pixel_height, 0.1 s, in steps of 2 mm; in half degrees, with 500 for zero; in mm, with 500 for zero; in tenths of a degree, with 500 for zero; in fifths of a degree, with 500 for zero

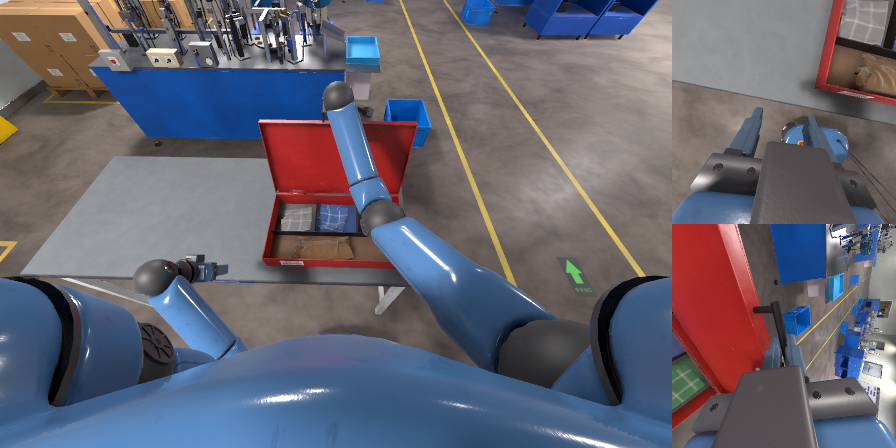R 8 445 724, 1 63 78, 1 -78 63, 10. L -380 664 249, 0 91 42, 100 0 0, 59. Base. Head 0 58. Camera 1671, 0 85 53, 100 0 0

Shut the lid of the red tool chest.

R337112613500499500497 L213268503 B500500500
